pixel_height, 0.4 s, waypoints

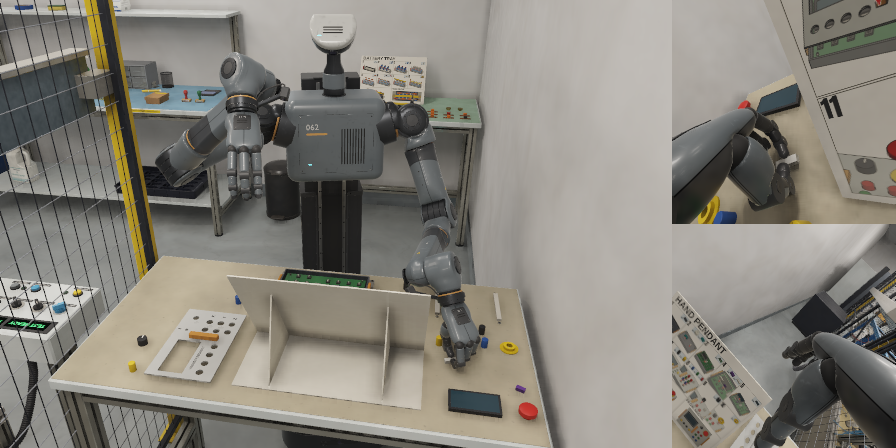R -169 415 1009, 0 100 0, 8 0 -100, 96, tips 17 -13 122, 29 106 123, 6 107 125, -18 107 121. L 276 860 972, 0 100 0, -37 0 93, 0, tips 17 -34 107, 25 -55 109, 6 -45 64, -13 -42 57. Camera 863, 0 45 89, 100 0 0

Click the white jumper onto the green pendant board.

R253180448 L453342055t501496498i500504497m500500500r500500500
